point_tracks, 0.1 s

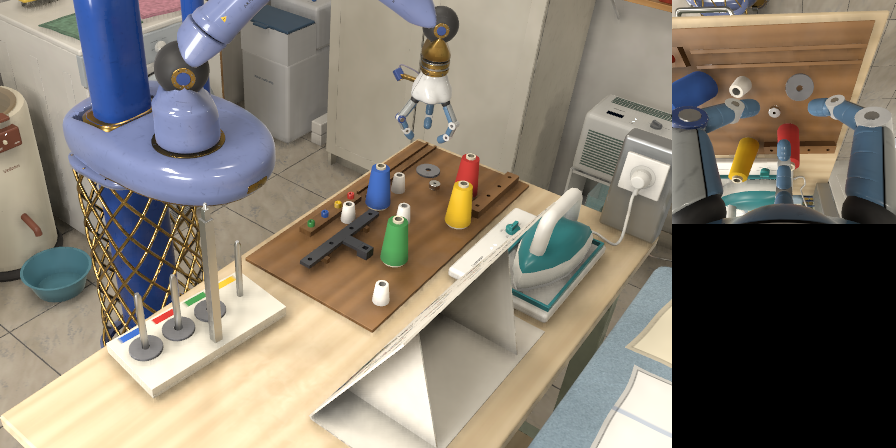R 201 -201 1624, -4 81 59, 94 -17 30, 60, tips 0 -38 139, 33 19 140, -33 19 139. Base. Camera 916, 4 -80 -59
0: (431.7, 83.2, 1.554)
1: (408.9, 135.1, 1.612)
2: (441.2, 130.4, 1.636)
3: (0.000, -0.038, 0.139)
4: (0.033, 0.019, 0.140)
5: (-0.033, 0.019, 0.139)
base: (0.000, 0.000, 0.000)

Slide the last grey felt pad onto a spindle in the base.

0: (436.4, 95.4, 1.593)
1: (414.4, 145.7, 1.652)
2: (446.0, 140.7, 1.676)
4: (0.032, 0.019, 0.139)
5: (-0.032, 0.019, 0.139)
